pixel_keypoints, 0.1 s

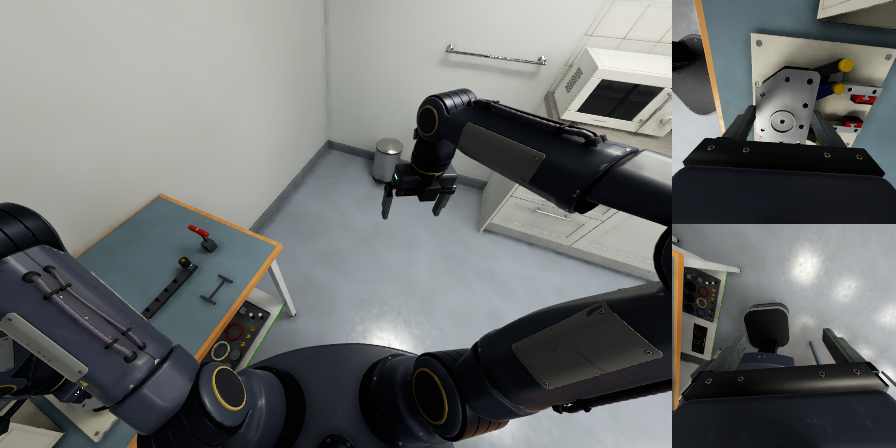R 173 -29 542, 0 63 78, 100 -6 5, 110. L -582 395 586, 1 63 78, -91 -32 27, 80. Base. Camera 774, 0 -63 -78

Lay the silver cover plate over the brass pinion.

R589417501 L228727521259722515282749521 B500500500
